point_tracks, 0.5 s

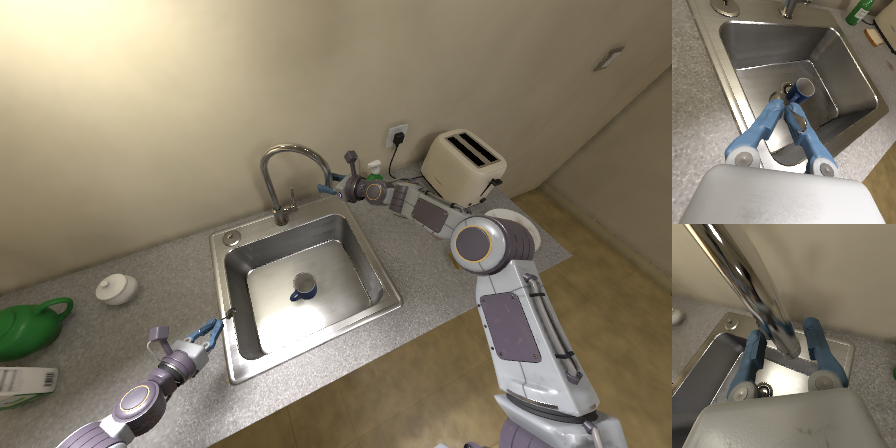R -23 -122 664, -74 -26 62, 60 -67 44, 42. L -295 248 547, 26 -42 87, 96 8 -25, 1. Base. Camera 1629, 0 -55 -83
0: (360.1, 188.2, 0.590)
1: (320.6, 188.0, 0.650)
2: (333.5, 175.7, 0.678)
10: (169.9, 373.8, 0.442)
11: (217.9, 325.4, 0.544)
12: (210.7, 323.7, 0.550)
base: (0.000, 0.000, 0.000)

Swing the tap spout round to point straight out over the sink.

0: (360.0, 187.9, 0.590)
1: (323.6, 184.8, 0.657)
2: (330.5, 178.2, 0.672)
10: (169.6, 374.0, 0.443)
11: (217.6, 325.5, 0.544)
12: (210.8, 323.9, 0.549)
